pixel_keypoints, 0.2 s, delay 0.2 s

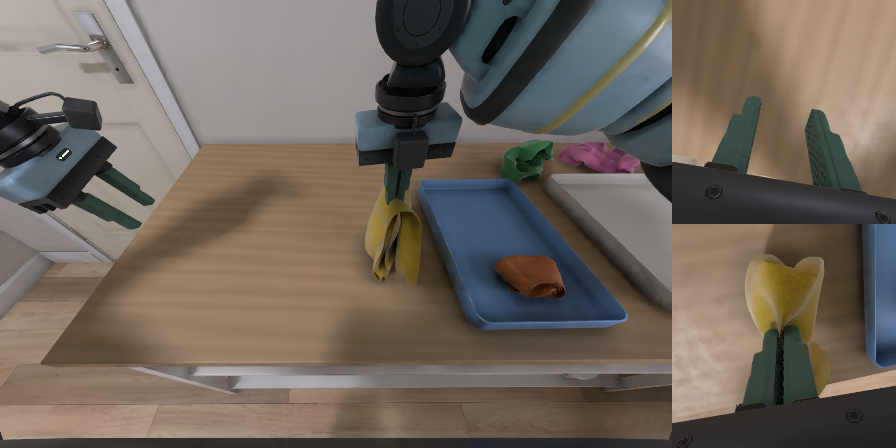R 89 -44 342, 9 66 75, 100 -8 -5, 3. L -318 -22 356, 26 53 81, 0 84 -55, 36. Base. Head 0 49. Camera 1145, 0 -66 -75

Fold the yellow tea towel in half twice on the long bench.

R548353533537466526554463523 L200388498292500499309458499 B500500500
